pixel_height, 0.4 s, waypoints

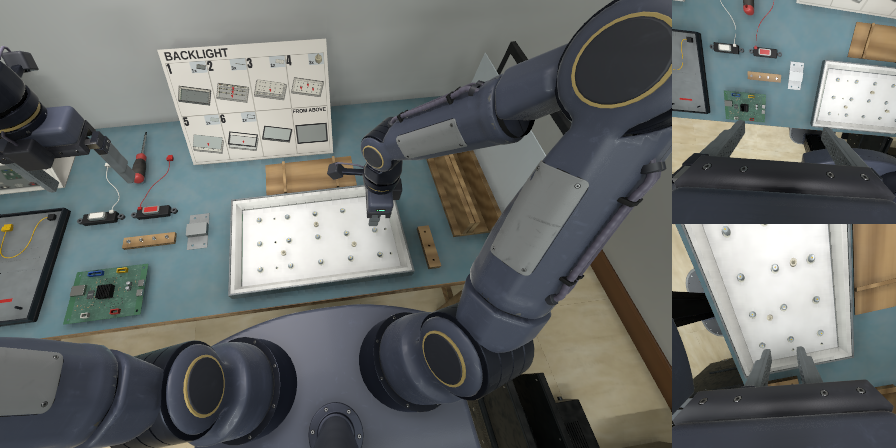R 85 609 353, 0 100 0, 0 0 100, 36. L -396 402 297, 0 100 0, 99 0 15, 110. Base. Head -8 62. Camera 736, 0 88 47, 100 0 0

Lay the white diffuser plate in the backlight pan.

R420169210500550500500 L088178334500500500500 B500500500
